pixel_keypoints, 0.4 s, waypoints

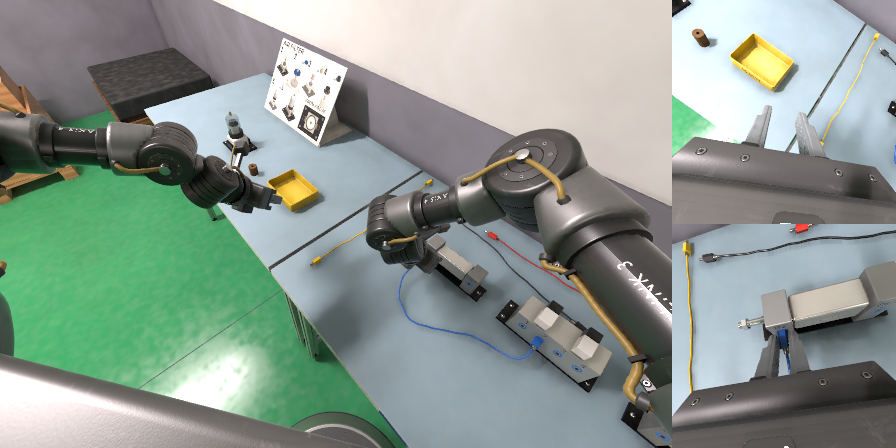R 235 80 747, 50 18 85, 64 59 -50, 14. L -164 -67 706, 29 3 96, 90 33 -29, 34. Base. Head 12 50. Camera 671, 0 -65 -76

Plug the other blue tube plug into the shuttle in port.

R574538497579536502594554494 L404448499443463499425454499 B500500500 E500500
